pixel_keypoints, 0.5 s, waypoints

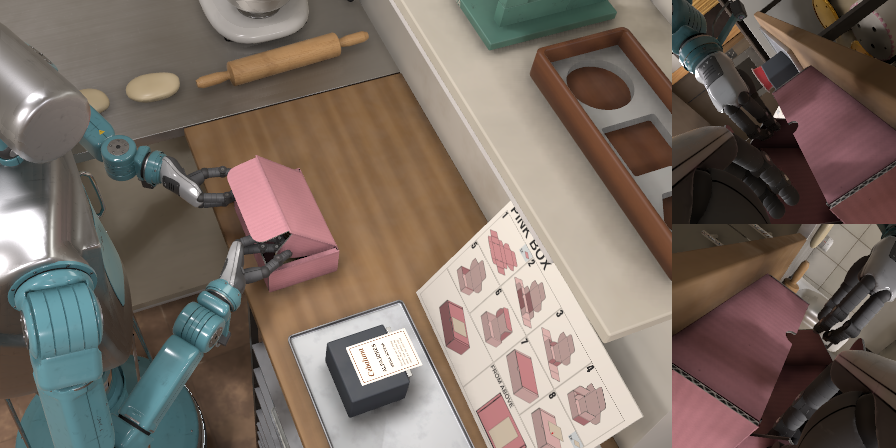R -97 49 1573, 91 -24 34, -37 -83 41, 0, tips 13 39 123, 18 50 125, 2 51 125. L -196 -82 1651, 92 -22 33, -38 -72 58, 28, tips 15 -25 125, 21 -68 126, 4 -69 125. Base. Camera 2353, 6 -55 -83

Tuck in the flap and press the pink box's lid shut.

R385563500448545500445532500t507529486i502487495m503486491 L335427512391397511397420513t500500500i500500500m500500500
